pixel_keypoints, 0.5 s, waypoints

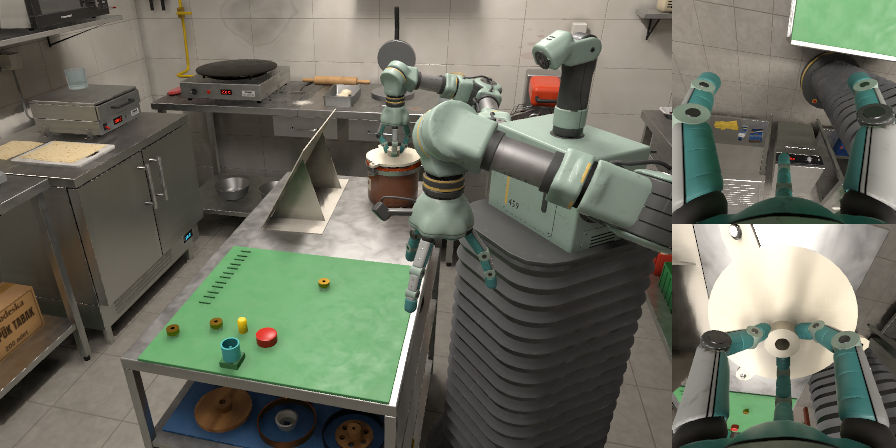R 189 -239 1766, 3 89 46, 83 24 -50, 31, tips 0 -25 145, 20 11 146, -21 11 145. L 160 85 857, 3 89 46, -39 -42 82, 142, tips 0 82 147, 71 -41 147, -71 -41 147. Base. Camera 779, -3 -89 -46

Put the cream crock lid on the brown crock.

R558342503552394501562397505t500524488i477482485m523481484 L604477500 B500500500
